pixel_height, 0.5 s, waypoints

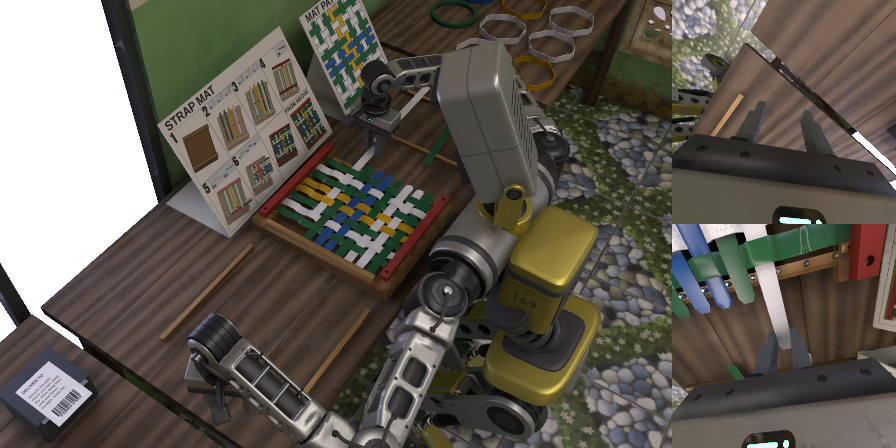R 92 1154 1240, 0 100 0, -83 0 55, 18. L -178 1100 544, 0 100 0, -99 0 11, 50. Base. Camera 1206, 0 76 65, 100 0 0

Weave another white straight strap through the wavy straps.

R370150052500500500496 L230403106 B500500500
